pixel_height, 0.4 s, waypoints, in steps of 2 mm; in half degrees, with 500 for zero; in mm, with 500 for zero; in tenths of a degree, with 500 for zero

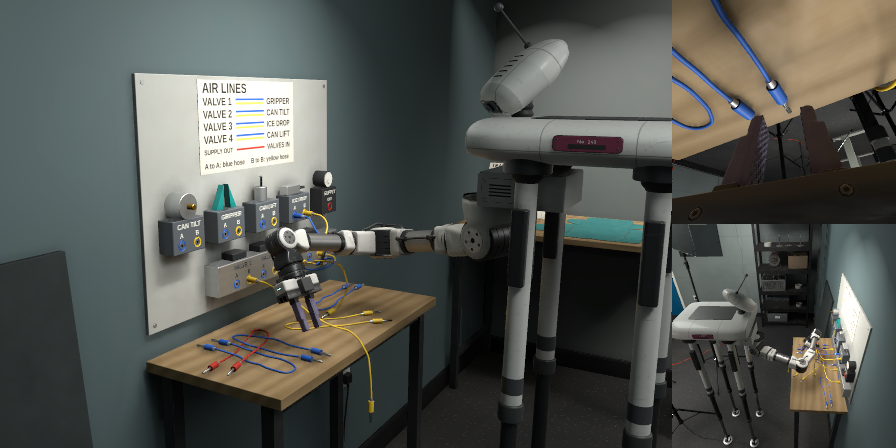R -62 562 1581, 35 87 -36, 72 -1 69, 30. Base. Camera 1491, 0 19 98, 100 0 0

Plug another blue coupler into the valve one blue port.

R314348437500498501500
